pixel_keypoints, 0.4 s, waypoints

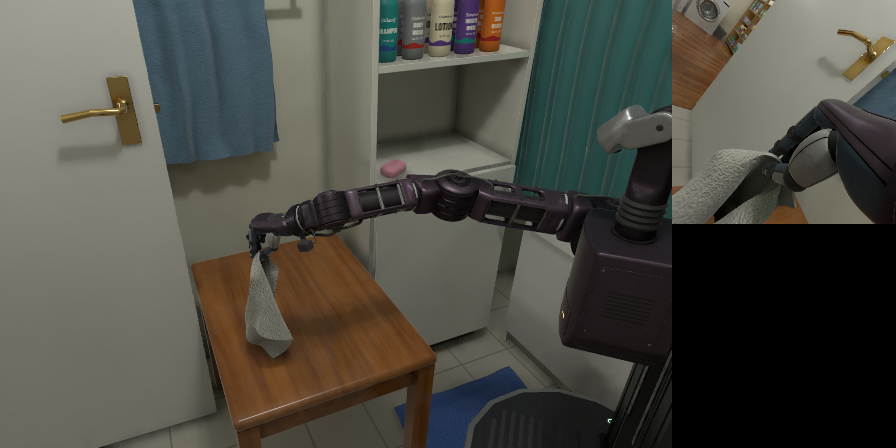R -169 59 998, -41 72 55, -87 -50 0, 3, tips 15 23 104, 19 39 104, 3 38 106, -10 38 103, -23 39 92. Camera 1299, -2 -87 -49

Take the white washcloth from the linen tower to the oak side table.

R472525600466588592459584595t498512497i498494497m501496497r500500500l500501500
